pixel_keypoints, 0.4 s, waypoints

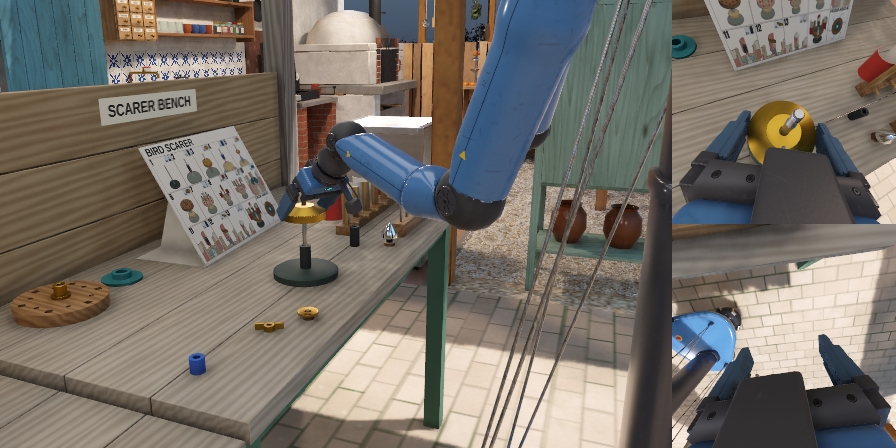R 423 -130 1670, 2 96 27, 34 -26 90, 94. L -68 -32 1272, -40 53 75, 81 -17 56, 91. Base. Camera 464, -2 -96 -27

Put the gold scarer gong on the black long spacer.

R654363500 L489433503485478500447488506
